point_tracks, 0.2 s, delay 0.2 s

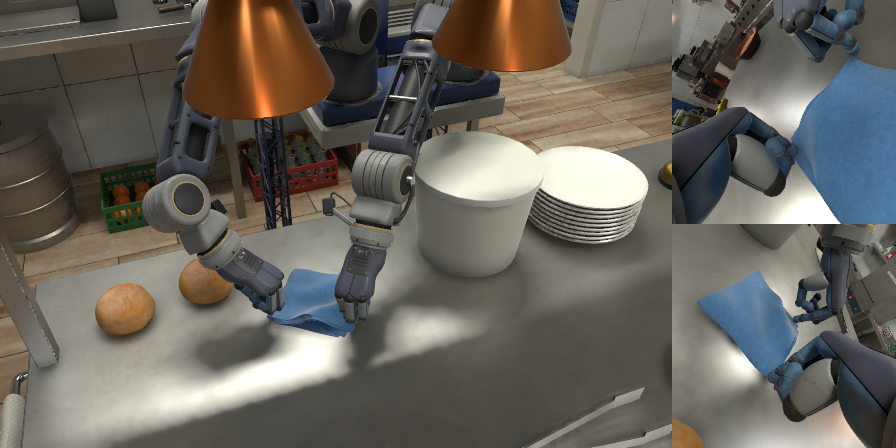R -107 129 901, 2 79 61, 97 14 -22, 0, tips 17 37 68, 15 37 103, 5 37 62, -8 34 55. L 23 138 891, 3 79 61, 36 -58 73, 0, tips 18 -37 68, 14 -43 105, 5 -36 62, -8 -34 56. Camera 677, -3 -79 -61
0: (256.9, 247.3, 0.828)
1: (258.9, 306.0, 0.904)
2: (271.1, 308.2, 0.899)
3: (0.017, 0.037, 0.068)
4: (0.015, 0.037, 0.103)
5: (0.005, 0.037, 0.062)
6: (-0.008, 0.034, 0.055)
10: (349.6, 254.1, 0.818)
11: (352.7, 309.6, 0.899)
12: (348.2, 318.7, 0.884)
13: (0.018, -0.037, 0.068)
14: (0.014, -0.043, 0.105)
15: (0.005, -0.036, 0.062)
16: (-0.008, -0.034, 0.056)

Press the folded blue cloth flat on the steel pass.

0: (267.4, 229.5, 0.796)
1: (268.6, 291.9, 0.872)
2: (281.3, 294.2, 0.867)
3: (0.018, 0.037, 0.068)
4: (0.015, 0.038, 0.103)
5: (0.005, 0.036, 0.063)
10: (342.5, 241.2, 0.799)
11: (346.3, 299.1, 0.879)
12: (341.5, 308.2, 0.865)
14: (0.015, -0.039, 0.104)
15: (0.005, -0.037, 0.062)
16: (-0.009, -0.034, 0.055)
